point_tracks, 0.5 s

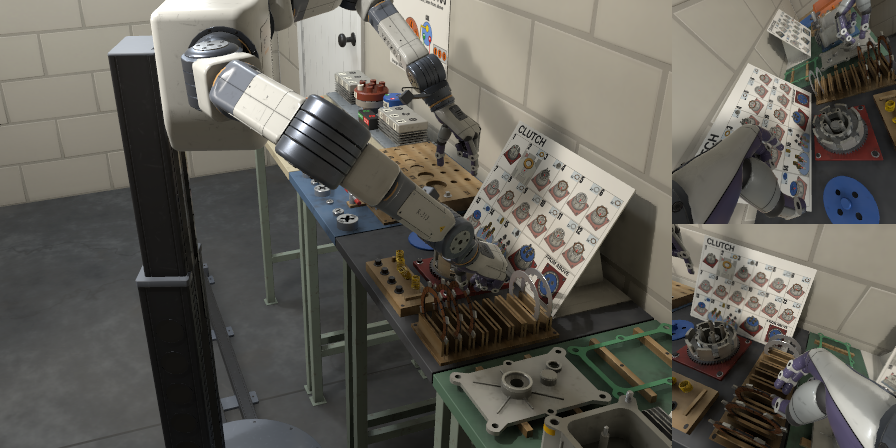R 248 109 1376, -10 65 75, 95 -16 27, 10, tips 15 35 124, 24 59 125, 6 59 125, -10 40 66, -22 39 60. L 279 -134 1714, 3 89 46, -76 -29 59, 50, tips 15 -2 125, 15 -92 126, 7 -43 74, -10 -41 66, -22 -39 59. Base. Camera 1746, -2 -89 -46
0: (486.4, 241.0, 1.285)
1: (462.4, 283.6, 1.372)
2: (476.9, 280.6, 1.380)
3: (0.015, 0.035, 0.124)
4: (0.024, 0.059, 0.125)
5: (0.006, 0.059, 0.125)
6: (-0.010, 0.040, 0.066)
7: (-0.022, 0.039, 0.060)
10: (459.0, 114.8, 1.659)
11: (443.5, 161.0, 1.735)
12: (469.6, 168.3, 1.694)
13: (0.015, -0.002, 0.125)
14: (0.015, -0.092, 0.126)
15: (0.007, -0.043, 0.074)
16: (-0.010, -0.041, 0.066)
17: (-0.022, -0.039, 0.059)
base: (0.000, 0.000, 0.000)

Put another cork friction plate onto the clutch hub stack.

0: (484.4, 245.7, 1.296)
1: (460.7, 287.8, 1.382)
2: (475.2, 284.7, 1.390)
3: (0.015, 0.034, 0.124)
10: (459.1, 114.8, 1.659)
11: (443.6, 161.0, 1.736)
12: (469.8, 168.3, 1.694)
15: (0.007, -0.044, 0.073)
17: (-0.021, -0.039, 0.059)
